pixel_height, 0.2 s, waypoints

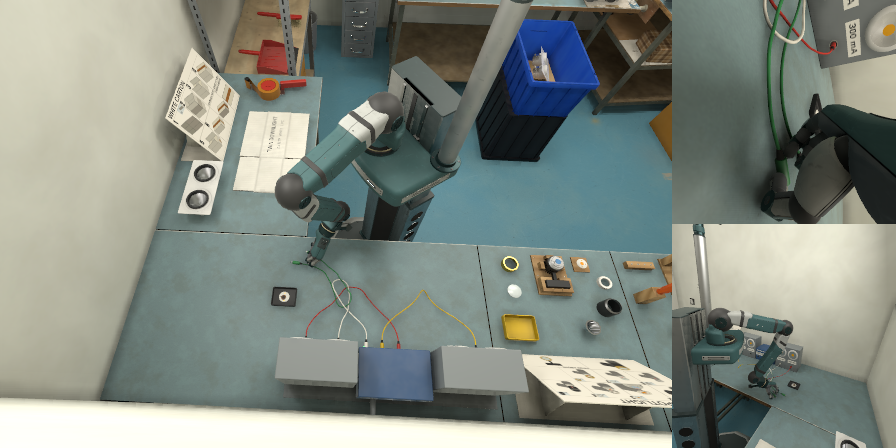R -97 1268 534, -52 85 10, -19 0 -98, 12, tips 17 28 106, 17 66 107, 6 44 74. Base. Camera 1267, 1 88 47, 100 -1 0

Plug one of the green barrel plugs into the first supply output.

R308254000500500500501t501499500i500500500m500500500 B500500500
